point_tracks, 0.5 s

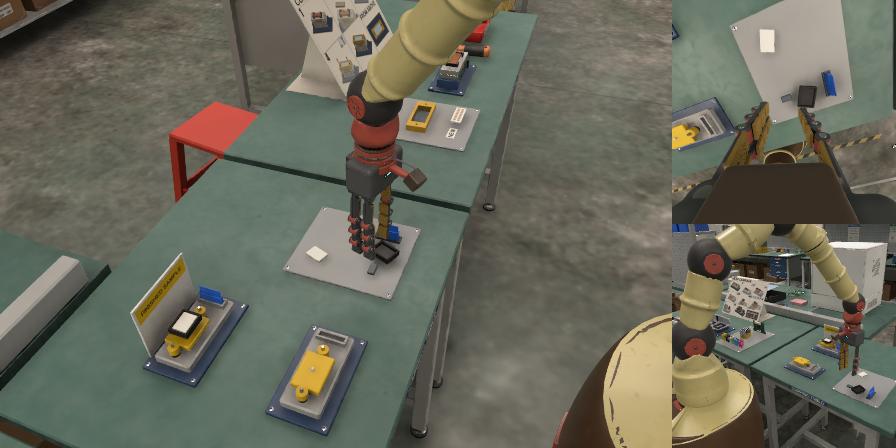R 67 23 997, 4 74 67, 63 -53 56, 47. Camera 792, -4 -74 -67
0: (373.3, 182.2, 0.917)
1: (361.3, 246.3, 0.978)
2: (383.9, 225.6, 1.016)

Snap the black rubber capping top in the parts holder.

0: (384.7, 182.5, 0.973)
1: (371.4, 242.1, 1.037)
2: (394.6, 223.7, 1.071)
